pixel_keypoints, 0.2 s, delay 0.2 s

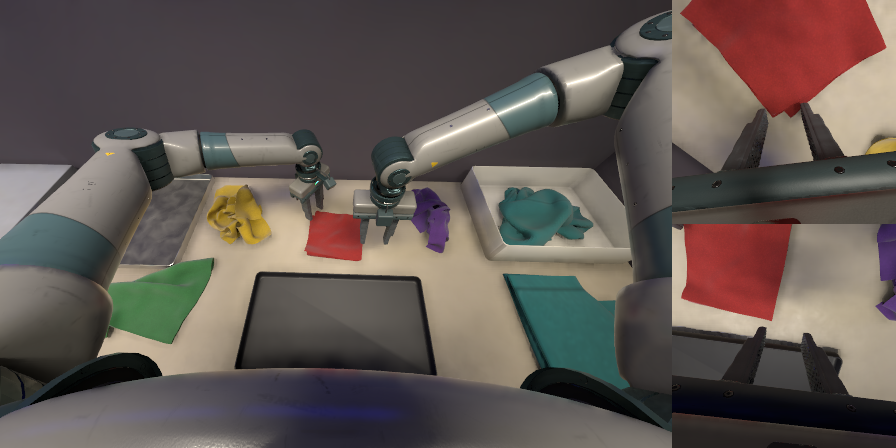R 102 38 639, 0 57 82, 100 3 -2, 50. L -73 -44 813, 1 56 83, -59 67 -45, 47. Base. Camera 679, 0 -56 -83

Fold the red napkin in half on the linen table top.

R544479500524519500550520500 L474445506472489508483473502 B500500500
